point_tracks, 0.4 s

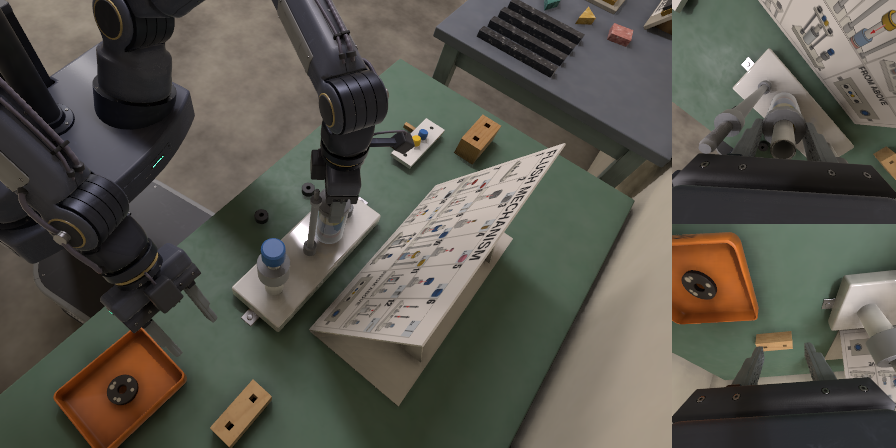R -208 152 636, 34 74 57, 63 -64 45, 55. L -3 -41 748, -11 50 86, 6 87 -50, 56. Base. Camera 758, 11 -51 -86
0: (140.2, 272.2, 0.567)
1: (169.2, 349.1, 0.619)
2: (209.7, 310.1, 0.653)
10: (341.9, 153.9, 0.645)
11: (334.3, 218.5, 0.729)
12: (331.8, 180.5, 0.767)
base: (0.000, 0.000, 0.000)

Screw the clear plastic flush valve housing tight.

10: (342.0, 153.8, 0.646)
11: (333.6, 222.7, 0.725)
12: (333.3, 177.5, 0.771)
